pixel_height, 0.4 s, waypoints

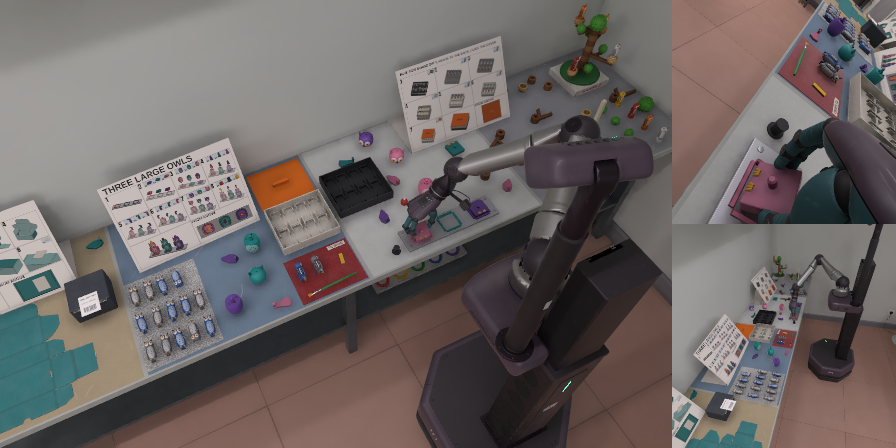R 202 1479 1037, 0 100 -1, -91 0 -42, 43, tips 16 17 124, 22 72 125, 7 78 125, -10 43 56, -22 42 51. Base. Camera 1526, -4 81 58, 100 5 0

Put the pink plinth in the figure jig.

R419227047496500499485t500521496i500496499m500485495r500500500l501499501 B500500500
